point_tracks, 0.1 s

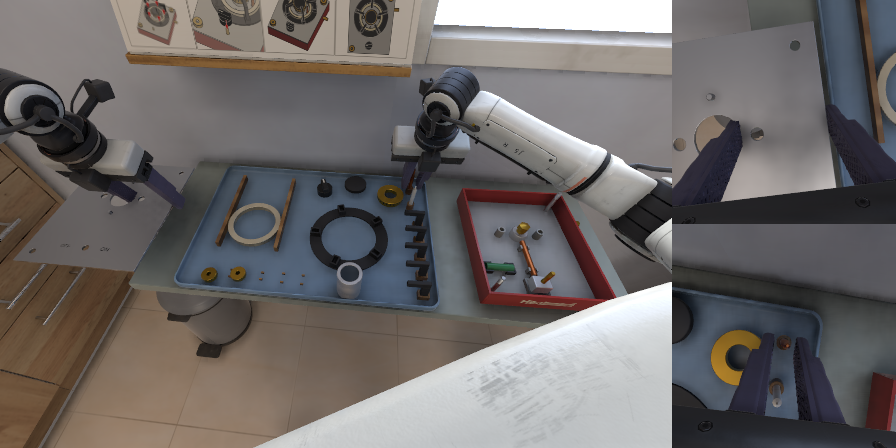R 171 -94 670, 3 34 94, 100 6 -5, 21. L -351 -48 578, 3 35 94, 100 8 -6, 81. Base. Head -20 52. Camera 515, 0 -62 -79
0: (424.6, 151.0, 0.557)
1: (401.8, 180.6, 0.671)
2: (420.1, 181.6, 0.669)
10: (108.6, 166.0, 0.466)
11: (179.6, 200.3, 0.575)
12: (129.7, 196.5, 0.582)
base: (0.000, 0.000, 0.000)
head: (-0.350, 0.906)

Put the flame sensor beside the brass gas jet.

0: (424.9, 151.0, 0.557)
1: (403.1, 180.8, 0.671)
2: (419.3, 181.7, 0.669)
10: (108.6, 165.3, 0.465)
11: (176.8, 199.9, 0.575)
12: (131.6, 196.1, 0.580)
head: (-0.349, 0.904)
